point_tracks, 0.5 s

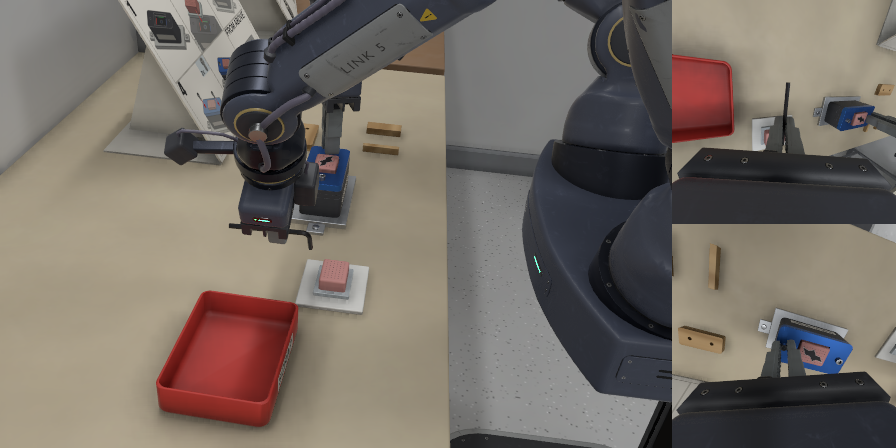R -8 -118 1003, -6 83 55, 24 54 -80, 9. L -65 6 779, -2 53 85, 13 -84 53, 4. Base. Camera 521, 6 -84 -54
0: (334.4, 62.8, 0.937)
1: (327.4, 137.6, 1.015)
2: (332.1, 146.5, 0.991)
10: (270.9, 164.1, 0.677)
11: (279.3, 219.4, 0.785)
12: (275.6, 237.1, 0.772)
base: (0.000, 0.000, 0.000)

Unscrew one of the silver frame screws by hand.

0: (334.5, 63.2, 0.938)
1: (326.6, 135.7, 1.021)
2: (333.5, 149.2, 0.986)
10: (270.8, 164.2, 0.677)
11: (279.0, 220.9, 0.784)
12: (275.9, 235.8, 0.773)
